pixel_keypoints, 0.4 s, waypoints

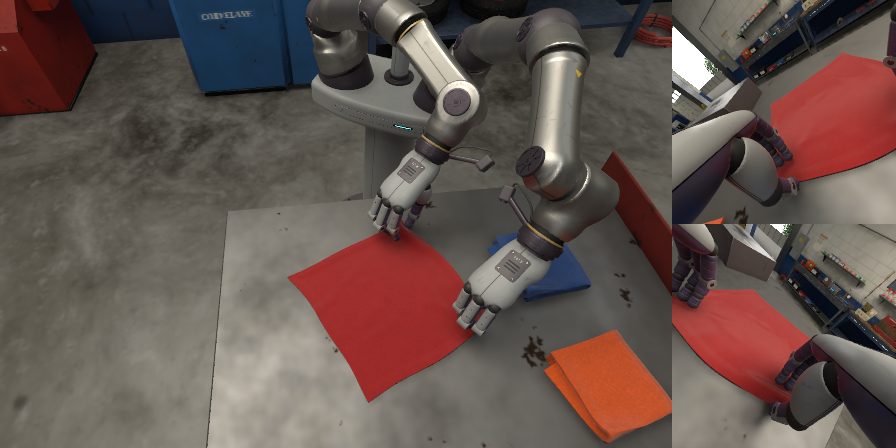R 126 7 822, -1 65 76, -78 46 -42, 25, tips 16 29 137, 24 70 138, 5 70 138, -13 70 134. L 232 144 711, -2 66 75, 78 -46 42, 24, tips 16 -29 137, 24 -70 138, 6 -70 138, -14 -70 134. Camera 1555, -3 -61 -79

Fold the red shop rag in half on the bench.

R572439504568501499558511508t501514497i499491498m500495499r501494500 L657567504641621498630634508t501486497i499507499m500505499r501506500
